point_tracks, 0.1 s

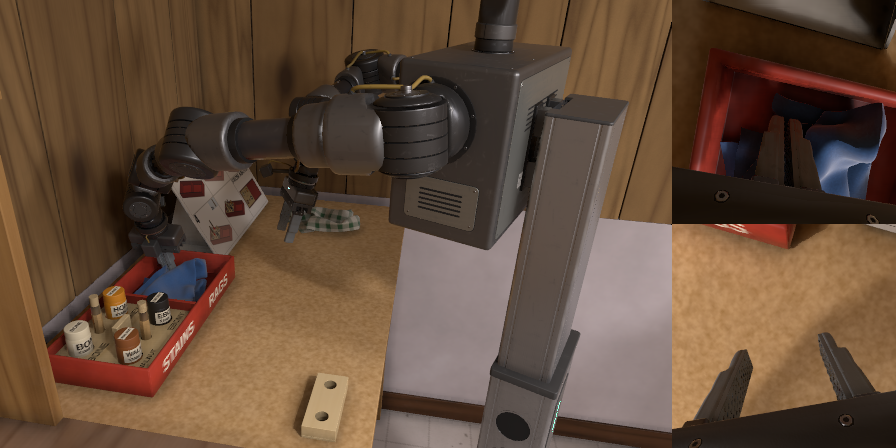R -119 17 1290, -31 90 31, -33 -41 85, 60. L -395 100 1285, 6 73 68, 98 7 -16, 3. Base. Camera 683, 3 -91 -42
0: (299.3, 183.8, 1.252)
1: (289.1, 237.6, 1.256)
2: (280.8, 223.5, 1.324)
10: (153.4, 228.5, 1.203)
11: (172.5, 265.7, 1.283)
12: (163.4, 265.0, 1.286)
base: (0.000, 0.000, 0.000)

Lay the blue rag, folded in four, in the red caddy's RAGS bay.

0: (299.4, 183.8, 1.251)
1: (289.2, 237.7, 1.255)
2: (280.9, 223.5, 1.323)
10: (147.1, 217.7, 1.177)
11: (167.7, 254.6, 1.260)
12: (157.4, 253.5, 1.264)
